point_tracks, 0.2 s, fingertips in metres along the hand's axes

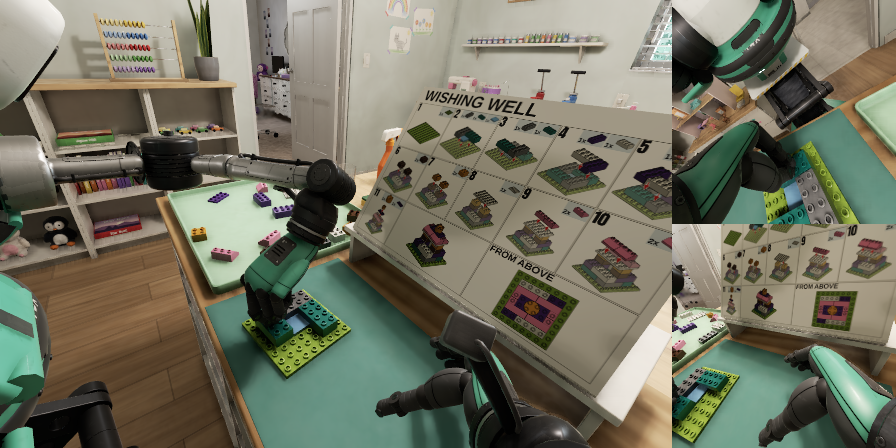R 96 180 363, -51 37 77, 71 -31 63, 96, tips 15 -12 123, 21 106 124, 4 106 125, -13 107 122, -28 104 102. L -100 139 468, -4 88 48, 73 -30 61, 0, tips 16 -38 125, 23 -47 124, 6 -46 123, -10 -40 59, -21 -40 54. Camera 393, 4 -88 -48
0: (511.6, 374.2, 0.270)
1: (385.7, 406.4, 0.327)
2: (439.2, 345.7, 0.399)
3 thumb: (0.015, -0.012, 0.123)
4 index: (0.021, 0.106, 0.124)
5 middle: (0.004, 0.106, 0.125)
6 ring: (-0.013, 0.107, 0.122)
7 little: (-0.028, 0.104, 0.102)
10: (265.2, 247.8, 0.411)
11: (276.2, 309.7, 0.474)
12: (265.1, 316.0, 0.462)
13 thumb: (0.016, -0.038, 0.125)
14 index: (0.023, -0.047, 0.124)
15 middle: (0.006, -0.046, 0.123)
16 ring: (-0.010, -0.040, 0.059)
17 little: (-0.021, -0.040, 0.054)

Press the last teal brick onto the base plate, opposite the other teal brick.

0: (512.4, 374.2, 0.271)
1: (386.6, 406.2, 0.327)
2: (439.9, 345.8, 0.400)
10: (267.0, 253.2, 0.416)
11: (277.9, 313.6, 0.480)
12: (266.9, 319.9, 0.468)
13 thumb: (0.016, -0.052, 0.119)
14 index: (0.022, -0.043, 0.122)
15 middle: (0.005, -0.044, 0.122)
16 ring: (-0.010, -0.041, 0.058)
17 little: (-0.021, -0.040, 0.053)
